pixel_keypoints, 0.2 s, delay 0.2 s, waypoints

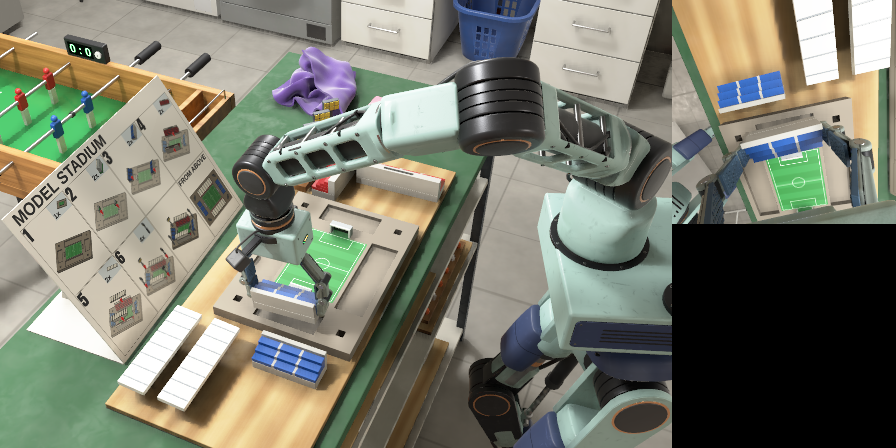R -79 117 1261, 7 69 72, -93 -22 30, 109. Base. Camera 1016, 0 -74 -67

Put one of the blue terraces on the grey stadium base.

R442541510484630509418600509 B500500500
